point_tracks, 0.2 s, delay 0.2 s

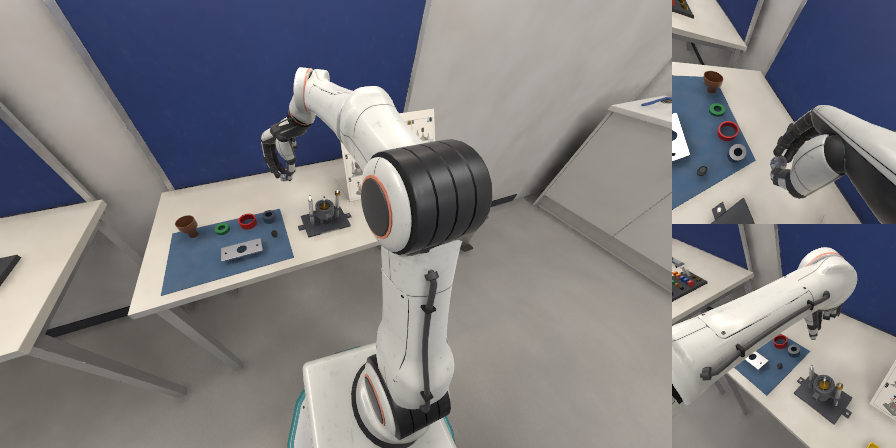R -172 -168 737, 0 69 72, -79 -44 42, 19, tips 22 44 176, 34 85 178, 9 85 177, -14 61 80, -31 59 72. Camera 592, 0 -70 -72
0: (276.0, 136.5, 0.651)
1: (287.1, 174.1, 0.729)
2: (278.8, 170.0, 0.745)
3: (0.022, 0.044, 0.176)
4: (0.034, 0.085, 0.178)
5: (0.009, 0.085, 0.177)
6: (-0.014, 0.061, 0.080)
7: (-0.031, 0.059, 0.072)

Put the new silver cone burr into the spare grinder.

0: (294.0, 135.0, 0.626)
1: (301.9, 173.4, 0.707)
2: (296.1, 170.8, 0.717)
3: (0.024, 0.062, 0.171)
4: (0.032, 0.073, 0.174)
5: (0.009, 0.078, 0.174)
6: (-0.014, 0.061, 0.079)
7: (-0.030, 0.059, 0.072)
